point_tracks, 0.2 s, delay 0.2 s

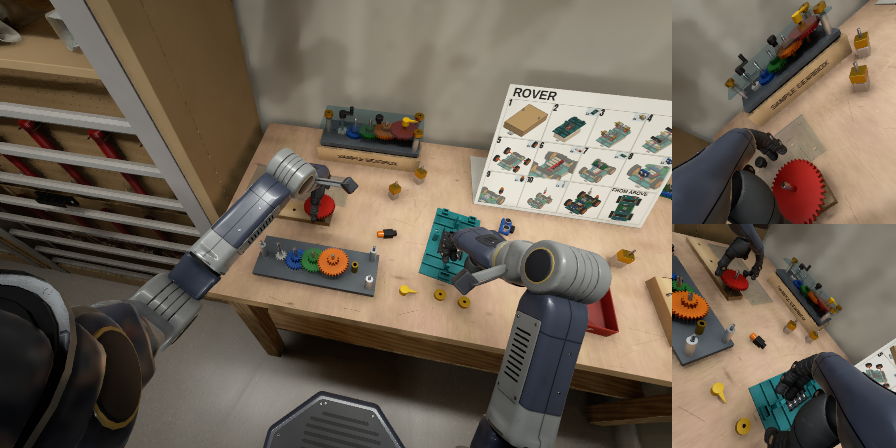R 231 87 609, 0 57 82, -22 -80 56, 38, tips 15 21 124, 24 73 125, 6 74 125, -10 40 66, -21 39 59. L -41 -59 785, -1 57 82, -21 80 -56, 90, tips 15 6 124, 24 -99 125, 7 -99 125, -10 -40 66, -21 -39 59. Base. Head 12 55. Camera 685, 0 -57 -82
0: (478.5, 234.5, 0.511)
1: (462.1, 281.8, 0.593)
2: (449.1, 255.3, 0.625)
3: (0.015, 0.021, 0.124)
4: (0.024, 0.073, 0.125)
5: (0.006, 0.074, 0.125)
6: (-0.010, 0.040, 0.066)
7: (-0.021, 0.039, 0.059)
10: (316.2, 164.0, 0.686)
11: (312.7, 216.6, 0.754)
12: (323.4, 182.7, 0.816)
13: (0.015, 0.006, 0.124)
14: (0.024, -0.099, 0.125)
15: (0.007, -0.099, 0.125)
16: (-0.010, -0.040, 0.066)
17: (-0.021, -0.039, 0.059)
base: (0.000, 0.000, 0.000)
head: (0.209, 0.961)

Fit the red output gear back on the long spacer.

0: (478.5, 234.4, 0.511)
1: (462.2, 281.8, 0.593)
2: (449.2, 255.3, 0.626)
4: (0.023, 0.073, 0.125)
10: (316.3, 165.9, 0.691)
11: (312.9, 218.0, 0.759)
12: (323.5, 184.2, 0.821)
13: (0.015, 0.005, 0.124)
14: (0.024, -0.100, 0.125)
15: (0.007, -0.100, 0.125)
17: (-0.022, -0.039, 0.059)
head: (0.208, 0.959)
